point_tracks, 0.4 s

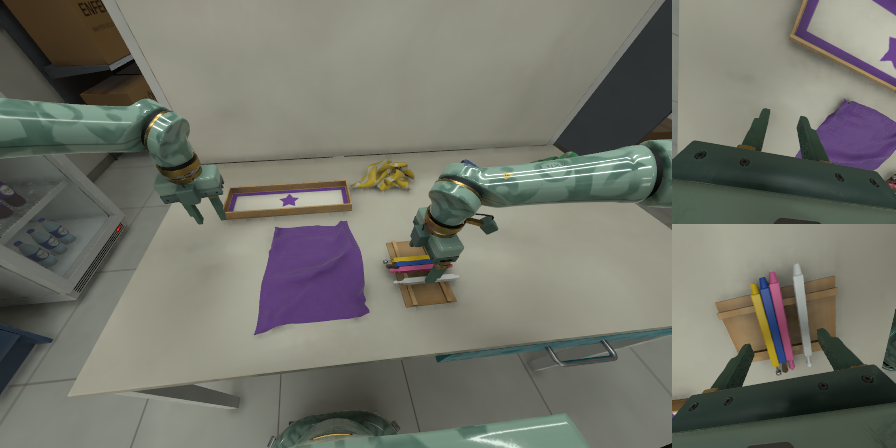R 202 83 529, 0 66 75, 13 75 -65, 89. L -296 -18 534, 0 66 75, 96 -20 18, 39. Base. Head -6 49. Camera 1309, 0 -66 -75
0: (439.3, 225.0, 0.439)
1: (413.0, 240.0, 0.565)
2: (430.9, 279.8, 0.493)
10: (184.3, 173.2, 0.444)
11: (222.7, 212.8, 0.539)
12: (196.1, 217.6, 0.529)
base: (0.000, 0.000, 0.000)
head: (-0.097, 0.850)

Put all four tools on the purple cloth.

0: (439.8, 232.8, 0.453)
1: (414.7, 246.0, 0.578)
2: (431.0, 285.0, 0.508)
10: (184.4, 173.2, 0.444)
11: (222.7, 212.8, 0.540)
12: (196.1, 217.7, 0.529)
